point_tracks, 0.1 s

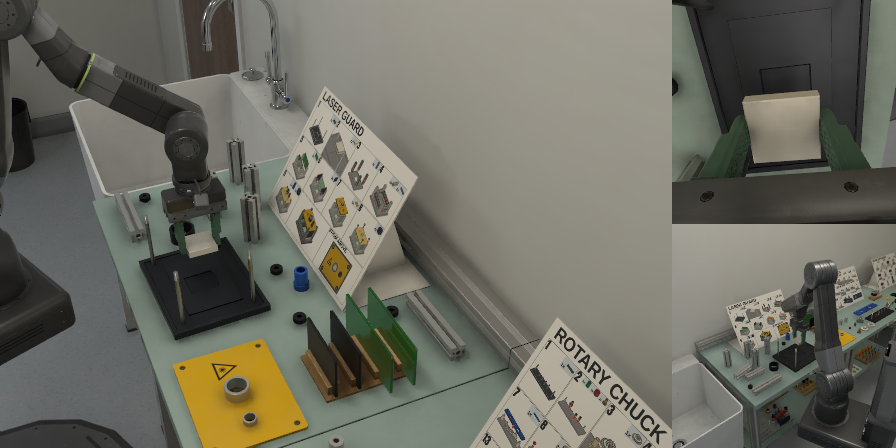R -261 35 1589, 1 82 57, -91 24 -34, 56. Base. Camera 1923, -1 -82 -57
0: (191.9, 188.2, 1.521)
1: (217.3, 236.5, 1.601)
2: (179.3, 246.4, 1.576)
base: (0.000, 0.000, 0.000)

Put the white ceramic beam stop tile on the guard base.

0: (192.7, 190.3, 1.521)
1: (215.7, 239.2, 1.600)
2: (182.7, 247.7, 1.578)
